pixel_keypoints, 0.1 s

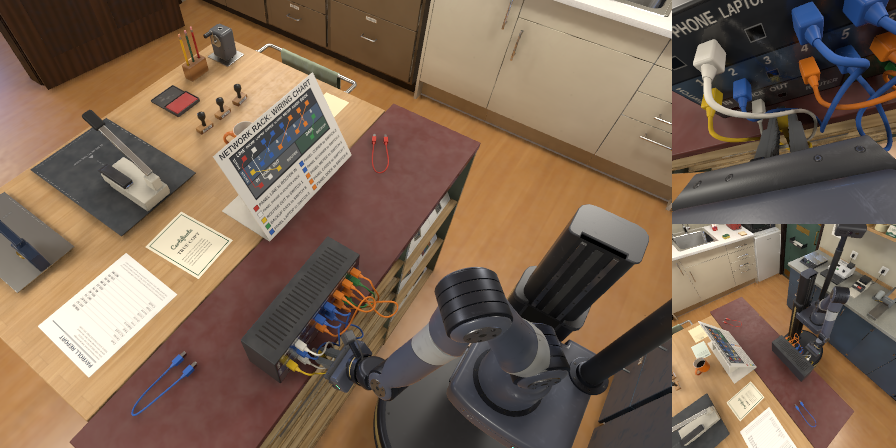R -33 321 1122, -64 1 77, 56 -68 48, 15. Base. Camera 2005, 0 -58 -82

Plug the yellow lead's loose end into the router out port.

R518709501483698504487687497 B500500500
